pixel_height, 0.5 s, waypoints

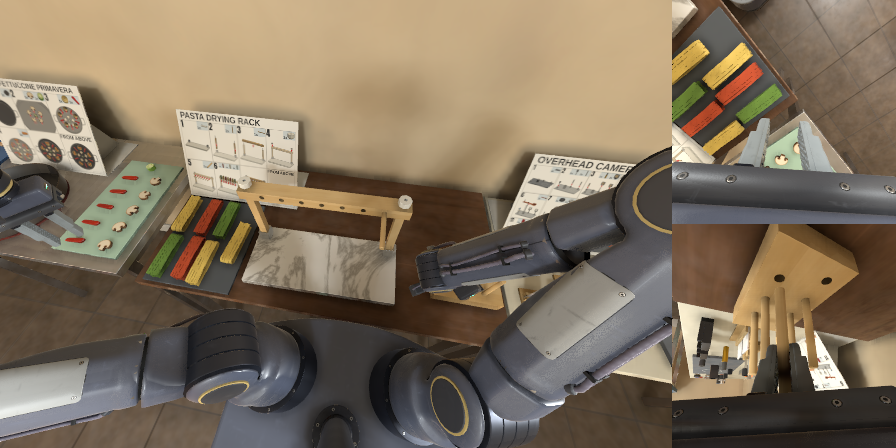R 340 598 244, 66 71 25, -38 2 93, 11. L -553 428 260, 0 100 0, -80 0 -60, 30. Base. Camera 731, 0 83 56, 100 0 0

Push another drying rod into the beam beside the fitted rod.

R457263200473448494489 L063234303 B500500500
